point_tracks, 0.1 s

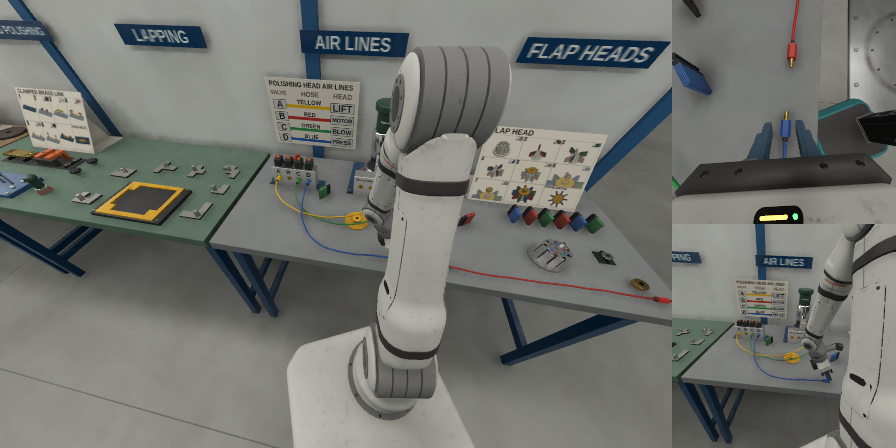R 220 92 746, 48 60 65, -4 75 -66, 32. Base. Head -15 48. Camera 665, 0 -67 -74
0: (389.8, 229.9, 0.668)
1: (400.0, 244.2, 0.763)
2: (402.5, 257.3, 0.728)
base: (0.000, 0.000, 0.000)
head: (-0.257, 0.837)

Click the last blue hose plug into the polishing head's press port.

0: (388.7, 231.1, 0.679)
1: (399.7, 246.3, 0.771)
2: (400.7, 259.3, 0.737)
